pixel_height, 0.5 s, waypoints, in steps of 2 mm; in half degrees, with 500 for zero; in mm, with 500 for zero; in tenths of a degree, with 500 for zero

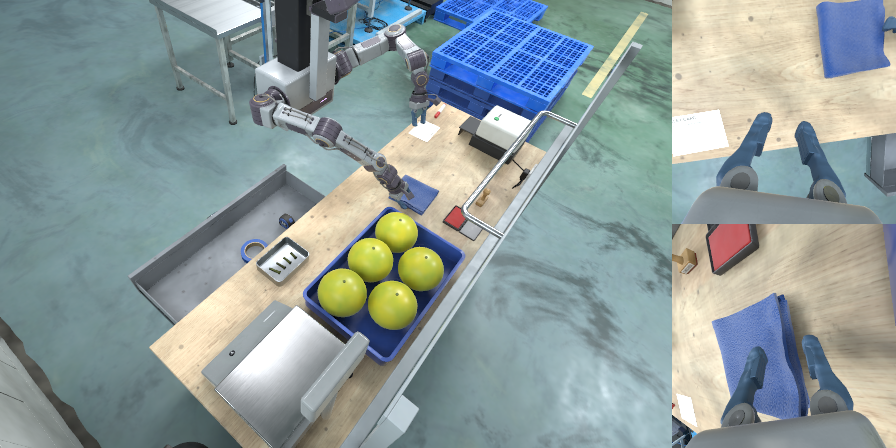R 370 1120 1014, 60 80 2, -52 41 -75, 40. L 426 972 1333, 18 94 -30, -86 0 -51, 27. Base. Camera 2069, 6 79 62, 100 -7 0

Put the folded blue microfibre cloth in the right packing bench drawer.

R406201463485500503504 L418121548 B500500500
